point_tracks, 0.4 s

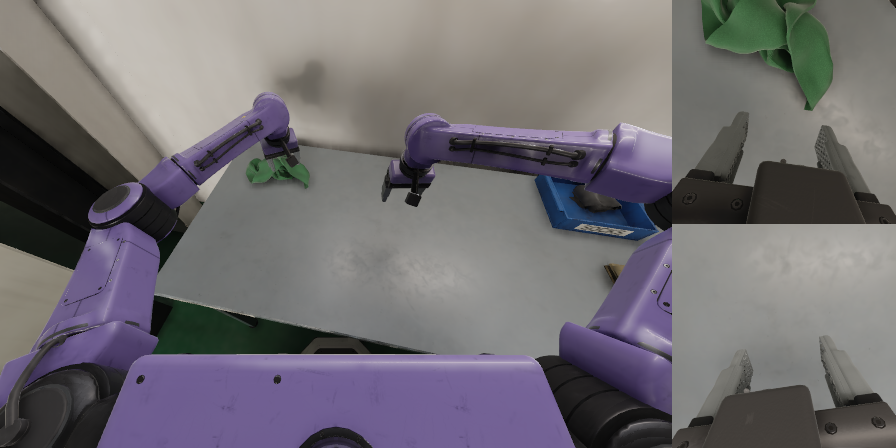R 172 -78 609, 0 39 92, 100 -1 0, 70. L -164 -197 718, -6 28 96, 94 -30 15, 70. Base. Head 0 57. Camera 1454, 0 -54 -84
0: (412.1, 167.1, 0.499)
1: (381.6, 194.4, 0.609)
2: (414.7, 194.1, 0.610)
10: (277.0, 137.4, 0.603)
11: (297.4, 157.9, 0.724)
12: (270.1, 165.2, 0.711)
base: (0.000, 0.000, 0.000)
head: (0.000, 1.000)

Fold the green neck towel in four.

0: (412.2, 167.1, 0.499)
1: (381.7, 194.4, 0.609)
2: (414.8, 194.1, 0.610)
10: (288.7, 150.2, 0.641)
11: (305.8, 168.5, 0.759)
12: (284.9, 170.3, 0.756)
